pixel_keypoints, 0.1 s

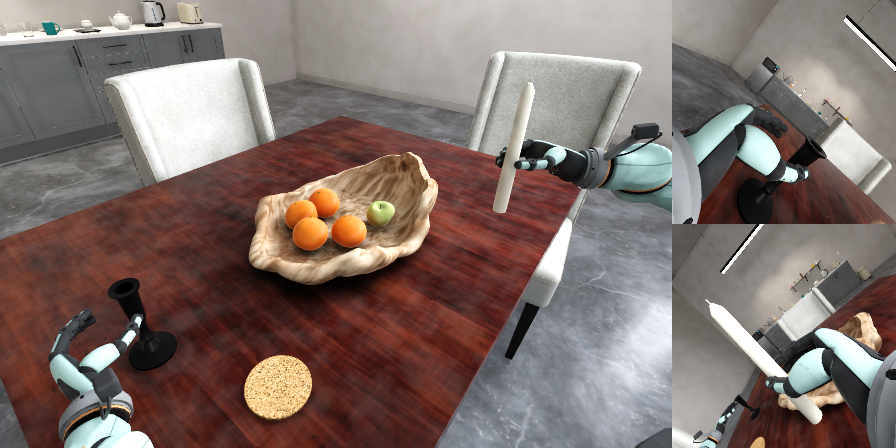R 274 -99 543, -90 24 -36, -43 -53 73, 15, tips 14 23 104, 18 50 105, 3 50 105. L -305 130 470, 6 -56 82, 100 4 -5, 56, tips 13 -5 104, 17 -74 106, 4 -74 105. Camera 496, 0 -83 -56

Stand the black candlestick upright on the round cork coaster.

R724386500678408510668400491t500510498i500495499m500496498 L228738560310620548264617547t500495500i500502500m500502500
